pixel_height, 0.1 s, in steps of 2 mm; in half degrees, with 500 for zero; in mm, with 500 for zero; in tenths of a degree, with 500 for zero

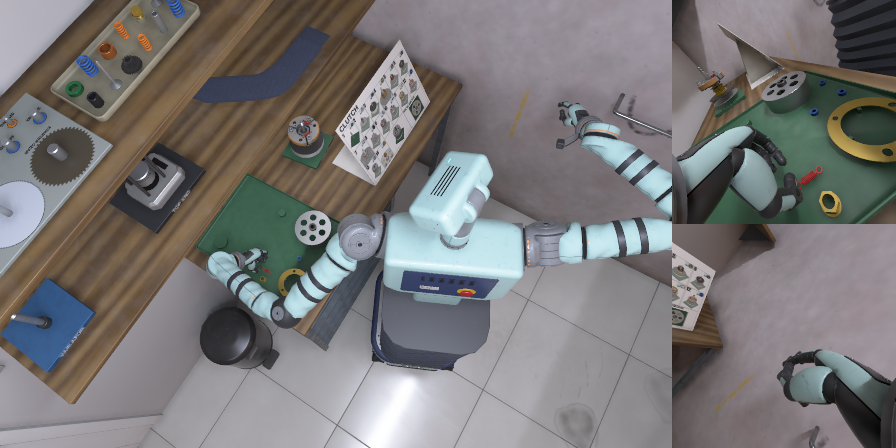R 565 1188 734, 1 97 26, 3 -26 97, 0, tips 28 65 80, 24 92 102, 4 34 54. L -383 1515 418, 19 96 -18, -50 -6 -86, 6, tips 15 -26 91, 15 -52 91, 5 -36 62. Base. Camera 2351, -8 93 35, 100 8 0

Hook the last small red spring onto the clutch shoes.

R564121582500500500500t500500500i500500500m500500500 L262266413499500500499t500500500i500500500m500500500 B500500500
